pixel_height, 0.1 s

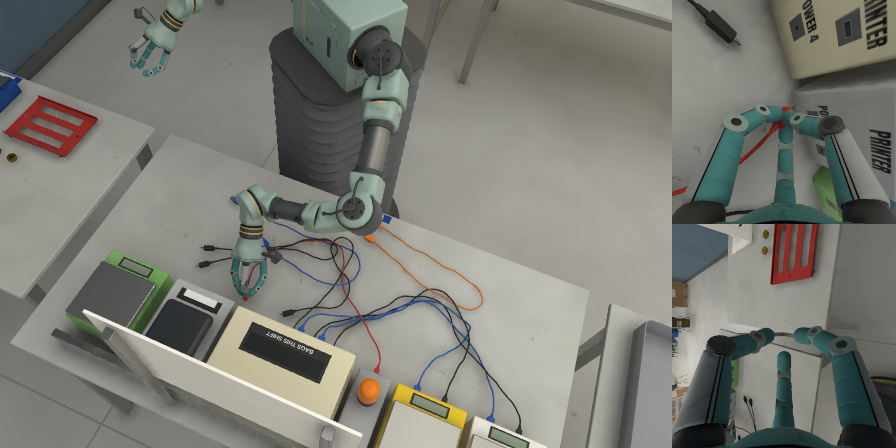R -516 1146 1219, -62 67 -41, 56 74 37, 27, tips 0 -21 146, 19 11 147, -18 11 147. L -173 1315 590, -9 71 -70, -9 -71 -70, 4, tips 0 6 144, 12 -4 146, -11 -4 146. Base. Camera 1369, 4 85 52, 100 -5 0

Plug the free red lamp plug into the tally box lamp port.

R140066224 L249289055500501500498t500490494i478509486m522509486 B500500500
